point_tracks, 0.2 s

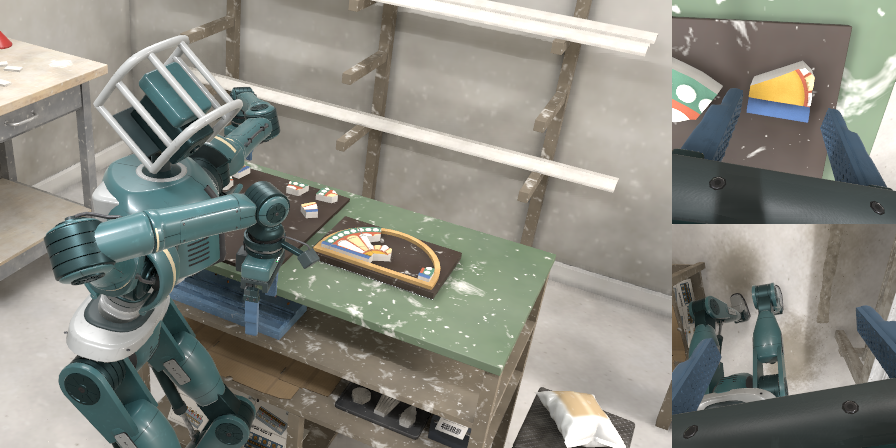R -131 147 1385, -8 86 50, -20 48 -86, 110. L -299 -202 2474, -8 86 50, 59 -36 72, 64. Base. Camera 1965, 8 -86 -50
0: (263.2, 249.1, 1.325)
1: (270.7, 286.7, 1.441)
2: (249.9, 328.7, 1.329)
10: (240.7, 123.5, 2.414)
11: (248.8, 154.8, 2.505)
12: (230.5, 162.9, 2.444)
base: (0.000, 0.000, 0.000)

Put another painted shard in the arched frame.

0: (263.2, 249.1, 1.325)
1: (270.6, 286.7, 1.441)
2: (249.8, 328.7, 1.329)
10: (240.6, 127.9, 2.422)
11: (248.7, 159.1, 2.512)
12: (230.5, 167.2, 2.451)
